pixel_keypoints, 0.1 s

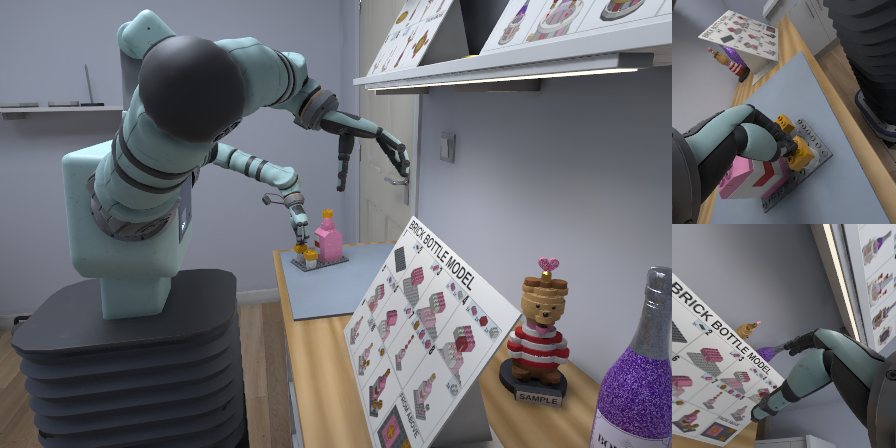R 55 -71 649, 23 97 5, 97 -22 -14, 81, tips 13 -10 103, 18 89 104, 3 89 105. L -112 56 1303, 2 96 29, -52 -24 82, 0, tips 12 -43 102, 18 -38 104, 3 -39 103. Base. Camera 504, -2 -96 -29

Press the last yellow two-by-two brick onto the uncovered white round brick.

R517316501503441500566419501t500500500 L461475503461528506466533500t505476485i498517490m501507496 B500500500
